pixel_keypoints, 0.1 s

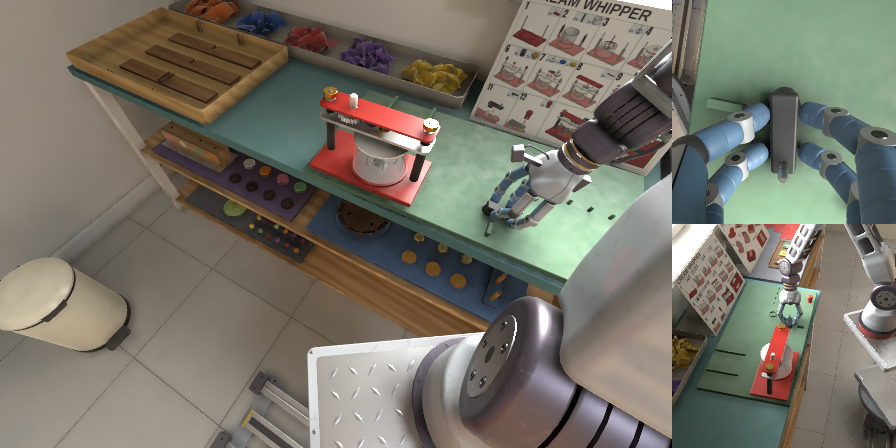R 344 -30 616, -26 48 84, 27 -80 54, 21, tips 18 -18 147, 18 19 147, -18 19 147, -18 -22 148. Head -5 56. Camera 534, 0 -55 -83

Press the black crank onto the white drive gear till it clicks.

R717423504666487507665467502t500502500i500498500m500499500r500504499
